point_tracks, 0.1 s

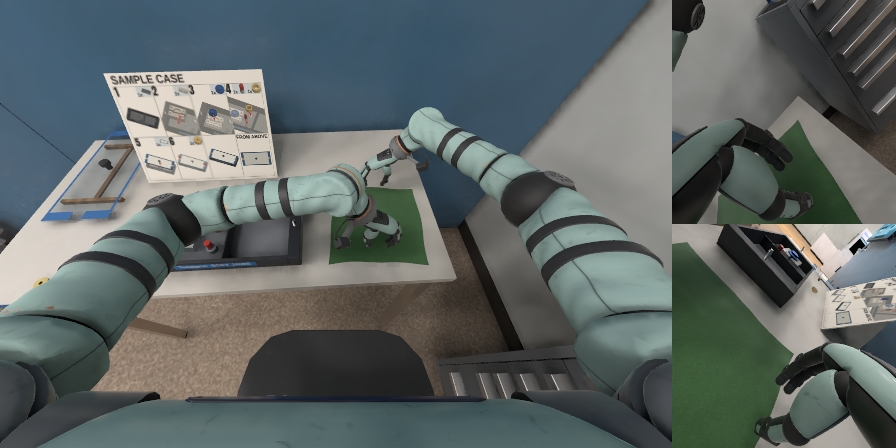R 115 -126 681, 0 55 83, -100 -3 2, 38, tips 13 14 105, 18 65 105, 4 65 105. L 102 45 530, 0 55 83, -100 5 -3, 35, tips 13 -15 105, 17 -63 105, 4 -63 105. Base. Head 0 52. Camera 1396, 0 -55 -84
0: (379.7, 148.9, 0.581)
1: (382.5, 181.9, 0.680)
2: (363.5, 181.3, 0.681)
3: (0.013, 0.014, 0.105)
4: (0.018, 0.065, 0.105)
5: (0.004, 0.065, 0.105)
10: (388.4, 212.0, 0.430)
11: (366.7, 242.5, 0.530)
12: (389.6, 241.4, 0.531)
13: (0.013, -0.015, 0.105)
14: (0.017, -0.063, 0.105)
15: (0.004, -0.063, 0.105)
base: (0.000, 0.000, 0.000)
head: (-0.002, 0.901)

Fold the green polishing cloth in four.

0: (378.9, 151.5, 0.587)
1: (381.8, 183.7, 0.686)
2: (363.2, 183.2, 0.688)
3: (0.013, 0.015, 0.105)
4: (0.018, 0.065, 0.106)
5: (0.004, 0.064, 0.105)
10: (388.4, 219.5, 0.449)
11: (367.3, 247.1, 0.549)
12: (389.7, 246.5, 0.550)
